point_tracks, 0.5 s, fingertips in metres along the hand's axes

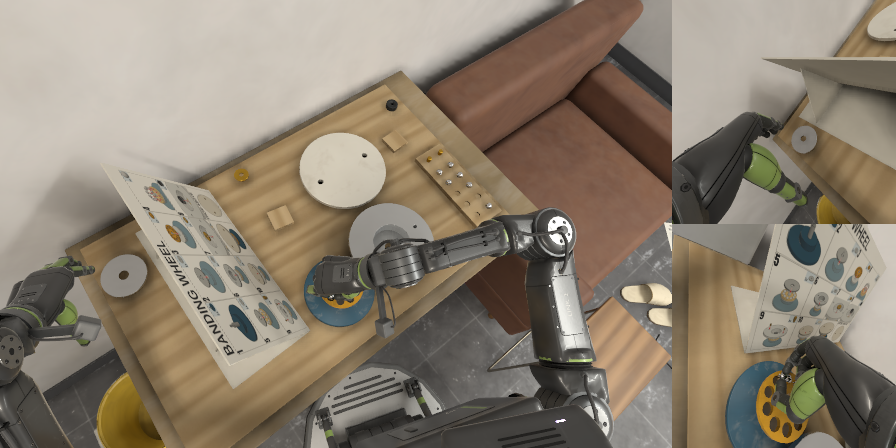R -12 148 838, -8 40 91, -99 -12 -4, 3, tips 20 33 107, 18 58 108, 7 45 63, -10 43 56, -22 42 51. L -413 131 658, -7 40 91, 21 90 -38, 96, tips 15 12 123, 21 -106 124, 4 -106 125, -13 -107 122, -28 -104 102. Base. Camera 904, 8 -40 -91
0: (334.0, 278.2, 0.729)
1: (335.0, 294.5, 0.839)
2: (323.9, 293.3, 0.838)
3 thumb: (0.020, 0.033, 0.107)
4 index: (0.018, 0.058, 0.108)
5 middle: (0.007, 0.045, 0.063)
6 ring: (-0.010, 0.043, 0.056)
7 little: (-0.022, 0.042, 0.051)
10: (39.0, 283.5, 0.548)
11: (82.5, 338.2, 0.636)
12: (84.1, 269.3, 0.680)
13 thumb: (0.015, 0.012, 0.123)
14 index: (0.021, -0.106, 0.124)
15 middle: (0.004, -0.106, 0.125)
16 ring: (-0.013, -0.107, 0.122)
17 little: (-0.028, -0.104, 0.102)
base: (0.000, 0.000, 0.000)

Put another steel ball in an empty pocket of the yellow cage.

0: (333.5, 278.2, 0.732)
1: (333.9, 294.4, 0.842)
2: (324.4, 293.3, 0.841)
3 thumb: (0.020, 0.040, 0.103)
4 index: (0.019, 0.051, 0.105)
5 middle: (0.007, 0.045, 0.062)
6 ring: (-0.011, 0.044, 0.055)
7 little: (-0.021, 0.041, 0.051)
10: (39.3, 283.3, 0.549)
11: (82.6, 338.2, 0.636)
12: (84.2, 269.2, 0.680)
